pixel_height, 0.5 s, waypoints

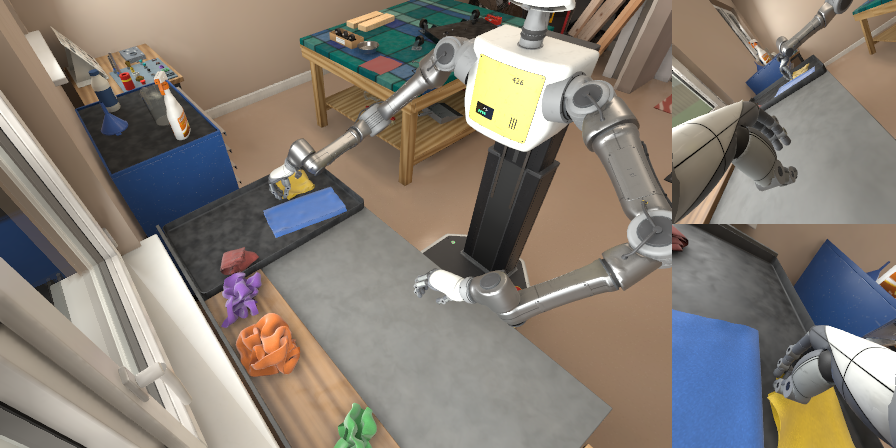R -292 1041 1189, 2 100 0, -100 2 10, 2, tips 17 41 134, 25 60 135, 6 59 134, -11 61 132. L 210 962 636, -21 96 16, 76 26 -60, 35, tips 14 -25 134, 24 -76 135, 6 -77 135, -11 -77 132. Base. Camera 1061, -5 72 70, 100 7 0

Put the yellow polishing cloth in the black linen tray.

R281190040500494501504t500499501i500501501m500503501r500500500 L431293100500500500501t500501500i500500500m500500500r500500500 B500500500
